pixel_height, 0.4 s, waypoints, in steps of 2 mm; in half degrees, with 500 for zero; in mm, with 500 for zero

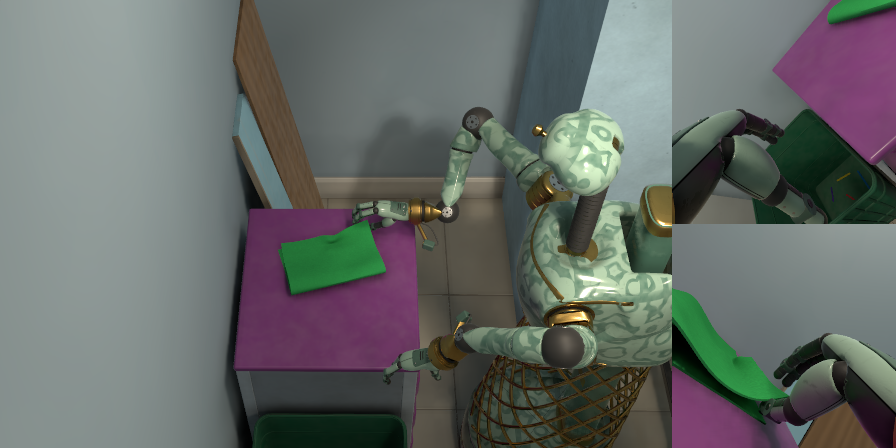R 19 1672 1267, -75 66 6, -66 -75 5, 26, tips 13 20 105, 18 58 105, 3 59 105. L 115 1630 844, 0 100 0, 100 0 -2, 81, tips 13 10 103, 18 -89 104, 3 -90 105. Camera 2456, -2 80 60, 100 2 0

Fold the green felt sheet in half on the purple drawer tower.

R361223392500500500501t500501500i500501500m500500500 L412375413
